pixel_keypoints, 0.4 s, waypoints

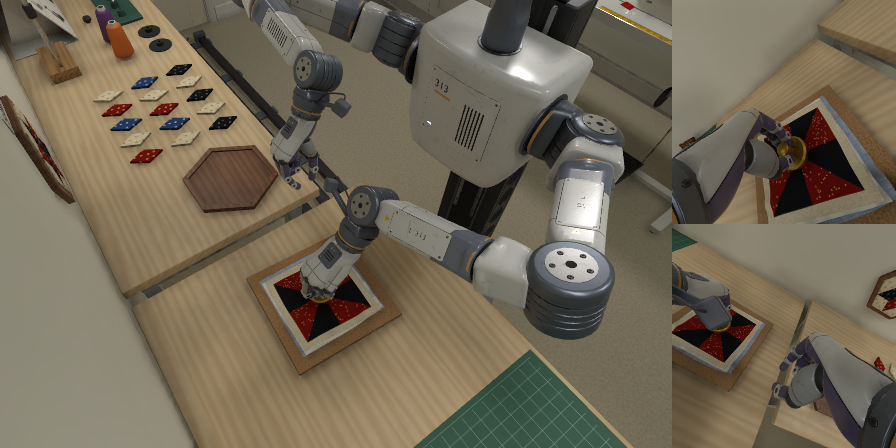R -68 -93 942, 22 66 72, -82 53 -23, 10, tips 15 28 124, 15 64 125, 6 43 74, -10 40 66, -21 39 60. L -29 123 896, -1 58 81, 81 -48 35, 7, tips 16 -36 124, 25 -58 126, 6 -58 125, -10 -43 56, -22 -42 51. Base. Camera 859, 0 -58 -81

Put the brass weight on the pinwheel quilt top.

R450365500474427501460439499t500501500i500501500m500500500l500500500 L483544505489587503481595506t502481493i497513495m499508496r500500500l501500500 B500500500
